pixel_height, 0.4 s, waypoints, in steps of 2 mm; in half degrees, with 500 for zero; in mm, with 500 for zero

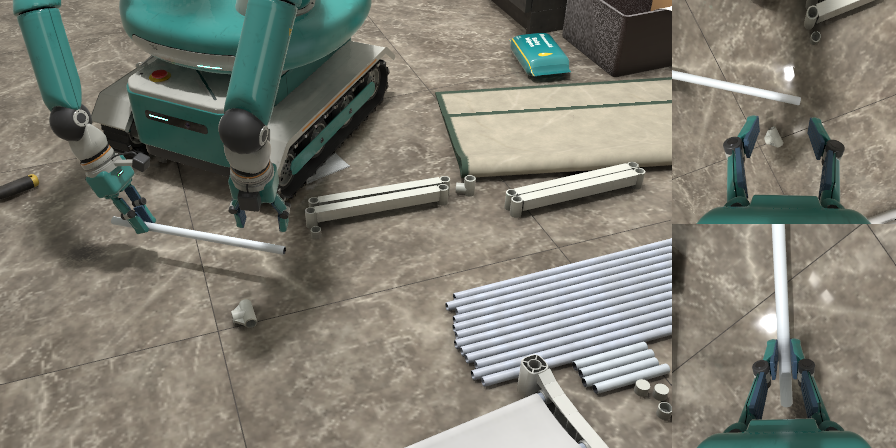R -416 902 1149, 40 91 -13, -32 0 -95, 15. L -169 823 1039, -1 96 27, 99 5 -15, 63. Camera 984, -3 63 78, 100 5 0

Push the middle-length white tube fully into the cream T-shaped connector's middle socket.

R142221041500500499485 L273232076503436503508
